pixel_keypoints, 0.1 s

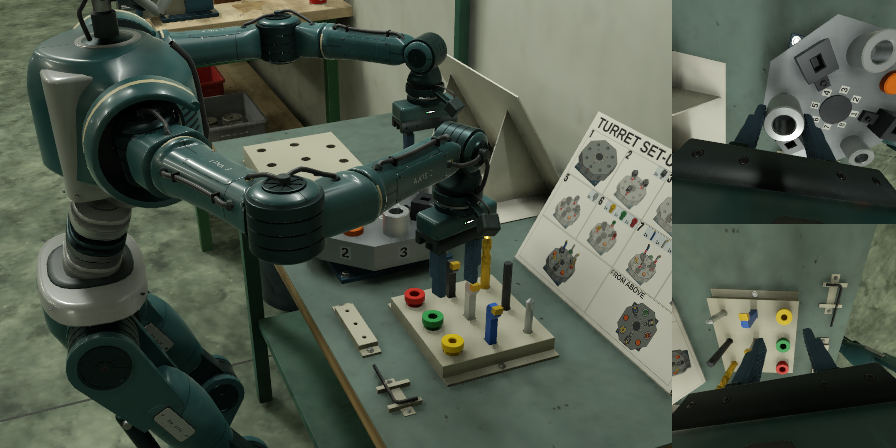R 172 82 1197, 4 88 47, -83 30 -48, 50. L 166 -118 1555, 4 88 47, -94 19 -27, 48. Base. Camera 798, -4 -88 -47

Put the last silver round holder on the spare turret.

R619473500 L587316501572410502600402500 B500500500
